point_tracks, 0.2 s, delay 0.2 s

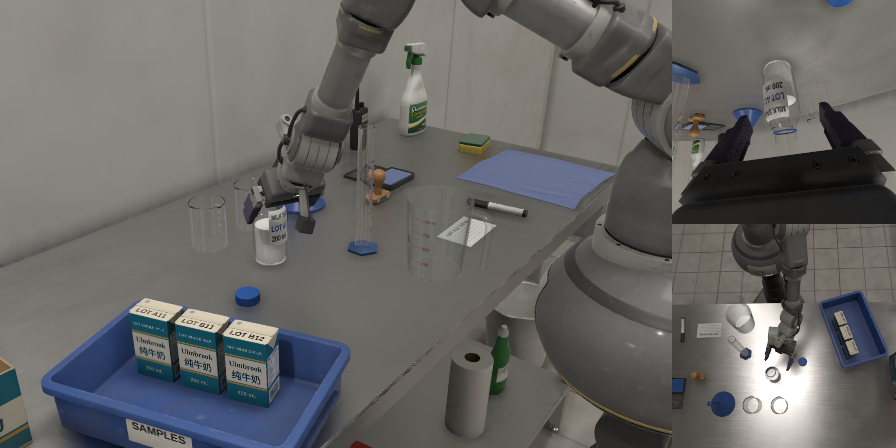R -104 -27 1158, -32 39 86, -89 19 -42, 94. Camera 594, 1 -91 -42
0: (294.5, 176.8, 1.055)
1: (305.3, 201.9, 1.182)
2: (245.5, 213.8, 1.134)

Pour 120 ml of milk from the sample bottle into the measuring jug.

0: (292.2, 182.9, 1.074)
1: (302.8, 206.0, 1.202)
2: (243.7, 217.2, 1.154)
